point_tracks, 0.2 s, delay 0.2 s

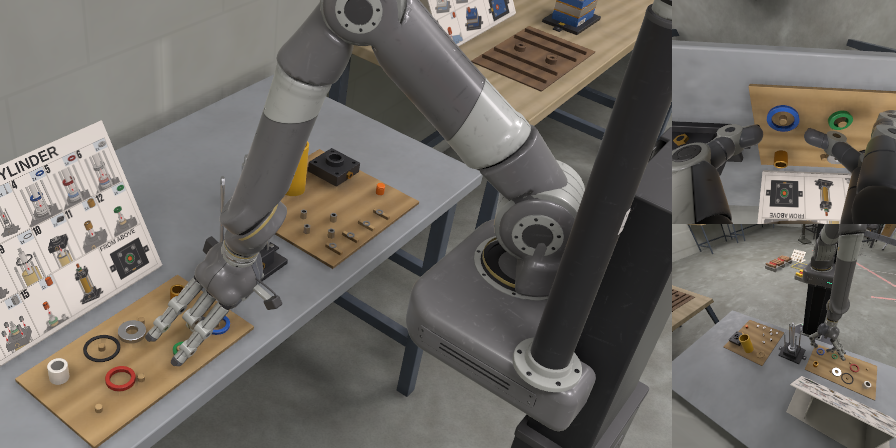R -212 159 1501, -30 63 72, -62 44 -65, 51, tips 0 -38 160, 30 122 160, 0 36 162, -30 125 157. Base. Camera 1101, 10 -78 -62
0: (230.3, 273.0, 1.415)
1: (229.8, 302.6, 1.524)
2: (201.3, 322.8, 1.478)
3: (0.000, -0.038, 0.160)
4: (0.030, 0.122, 0.160)
5: (0.000, 0.036, 0.162)
6: (-0.030, 0.125, 0.157)
base: (0.000, 0.000, 0.000)

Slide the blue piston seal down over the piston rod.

0: (230.2, 284.4, 1.433)
1: (229.8, 312.7, 1.542)
2: (201.4, 333.2, 1.496)
3: (0.000, -0.038, 0.161)
4: (0.030, 0.125, 0.157)
